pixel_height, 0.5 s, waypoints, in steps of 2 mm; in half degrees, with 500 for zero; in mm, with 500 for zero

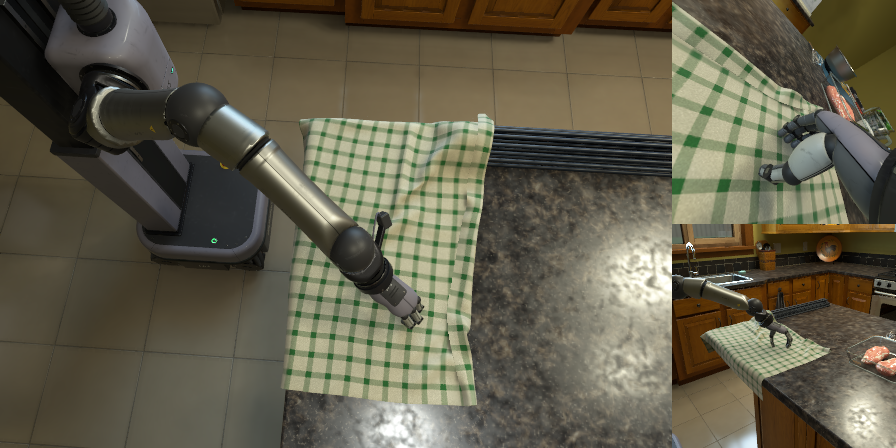R 110 840 142, 3 100 1, 78 -2 -63, 45, tips 13 10 105, 18 68 106, 3 68 105, -10 69 102. Camera 1767, 0 95 33, 100 0 0

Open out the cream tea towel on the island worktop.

R391309463499502500499t500500500i500500500m500500500
